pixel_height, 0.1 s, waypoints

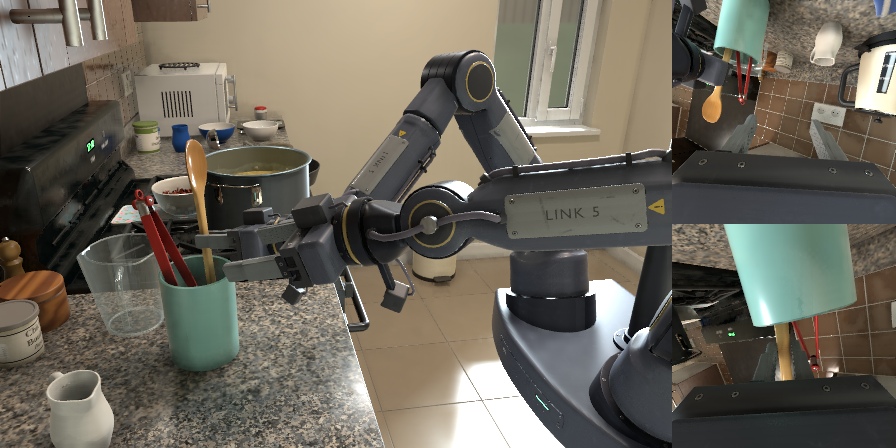R -204 346 790, -92 17 35, -37 -16 -91, 19. L -95 261 559, -87 32 36, -34 13 -93, 70. Camera 539, 0 38 93, 100 0 0

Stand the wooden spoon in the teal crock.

R209243182501500501481 L253251278500500500500
